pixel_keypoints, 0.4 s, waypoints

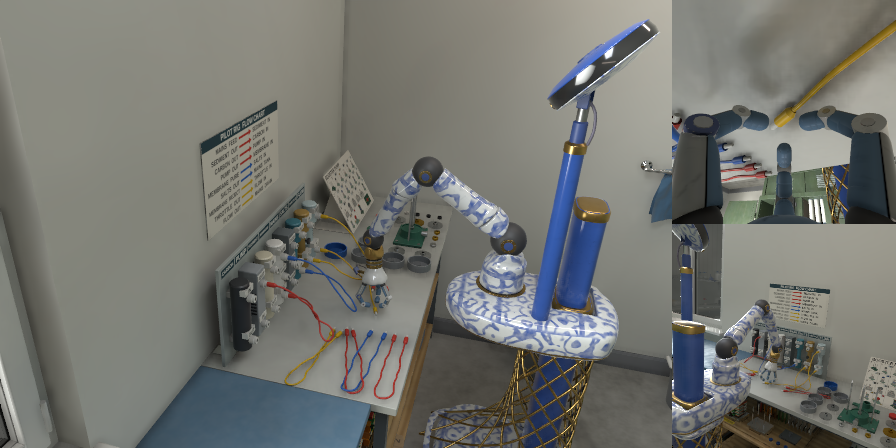R 142 294 2038, 5 97 24, 97 -10 22, 38, tips 0 -27 133, 23 13 132, -23 14 133. Base. Camera 1158, 2 -90 -43

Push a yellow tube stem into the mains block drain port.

R538578505533627506545625504t500506500i496498501m504497500 B500500500
